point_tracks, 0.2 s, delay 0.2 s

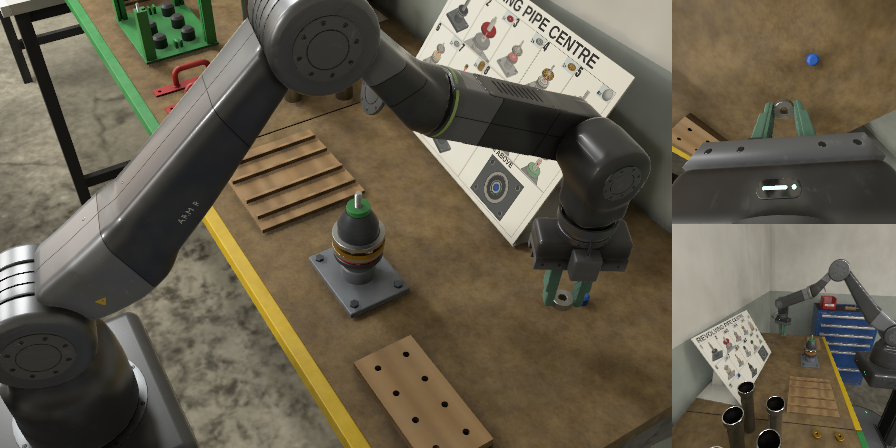R 300 94 955, 2 72 70, 100 2 -5, 27. Base. Camera 809, -2 -72 -69
0: (582.5, 229.7, 0.871)
1: (544.4, 293.9, 0.956)
2: (580.2, 294.9, 0.954)
base: (0.000, 0.000, 0.000)

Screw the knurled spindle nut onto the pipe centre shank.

0: (553.3, 198.5, 0.858)
1: (521.8, 268.8, 0.940)
2: (549.0, 265.0, 0.944)
